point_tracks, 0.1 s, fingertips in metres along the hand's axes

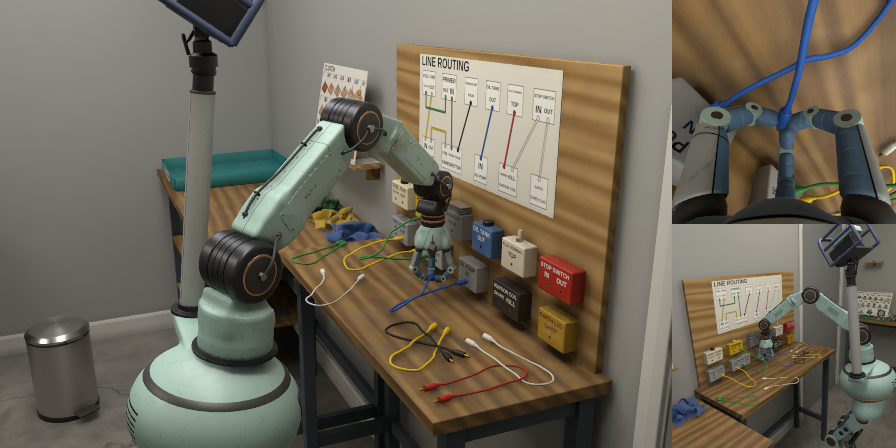R 244 143 1802, 3 96 29, -79 -16 60, 8, tips 0 -15 132, 8 7 130, -7 8 130. Base. Camera 714, -2 -96 -29
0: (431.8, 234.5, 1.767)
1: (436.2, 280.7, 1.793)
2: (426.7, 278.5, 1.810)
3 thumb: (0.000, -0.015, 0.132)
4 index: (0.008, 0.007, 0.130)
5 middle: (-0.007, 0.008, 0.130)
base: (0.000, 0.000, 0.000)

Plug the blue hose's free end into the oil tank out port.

0: (431.1, 229.5, 1.748)
1: (434.0, 275.9, 1.777)
2: (427.0, 274.3, 1.788)
3 thumb: (0.000, -0.006, 0.127)
4 index: (0.002, 0.001, 0.125)
5 middle: (-0.001, 0.001, 0.124)
